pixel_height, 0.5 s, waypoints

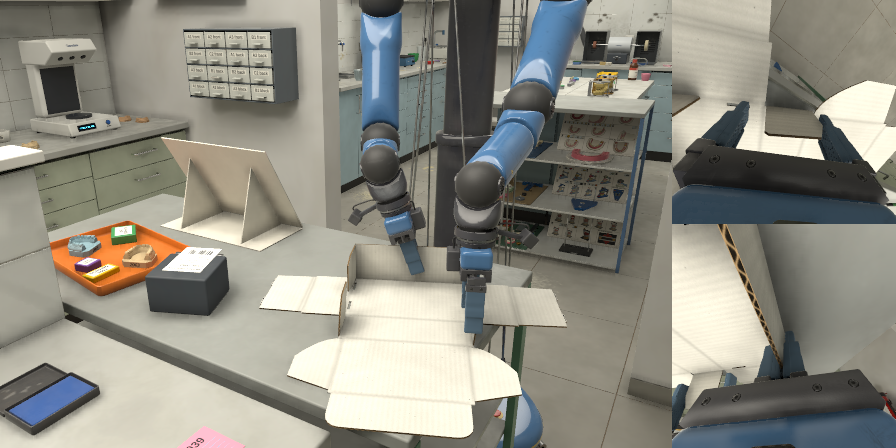R 153 489 1058, 33 94 -7, 16 2 99, 7. L 222 489 863, -1 99 -10, -16 -10 -98, 94. Base. Camera 526, -1 35 94, 100 2 0

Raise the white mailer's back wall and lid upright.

R415269026501501499493 L471313035499500501500 B500500500
